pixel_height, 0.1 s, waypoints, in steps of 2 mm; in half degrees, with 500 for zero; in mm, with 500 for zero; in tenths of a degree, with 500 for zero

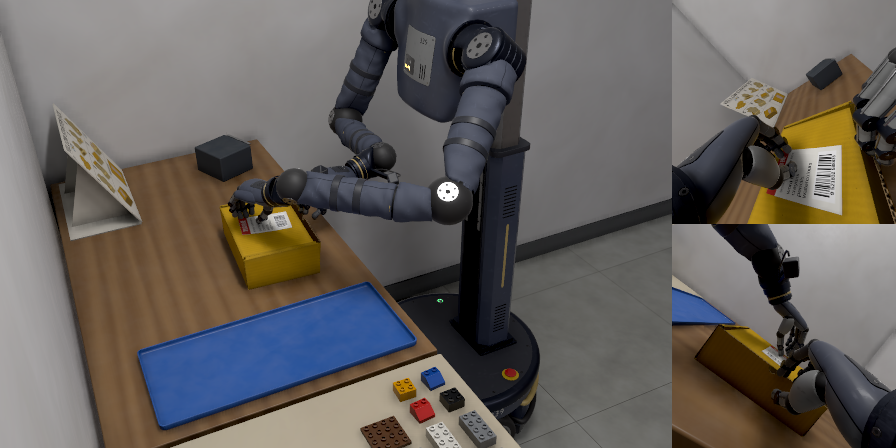R -102 858 1477, -58 75 -32, -65 -66 -36, 22, tips 15 29 125, 21 64 125, 10 69 128, -12 63 121, -28 66 109. L -228 835 1428, -26 93 27, 65 38 -66, 14, tips 18 -33 124, 21 -62 126, 4 -62 126, -12 -63 122, -28 -65 109. Base. Camera 1733, -3 52 85, 100 5 0

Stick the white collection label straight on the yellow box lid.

R320207440502499497487t500500500i500501500m496471486r500502501l500500500 L253215448500500500505t495504501i500500500m500500500r500500500 B500500500
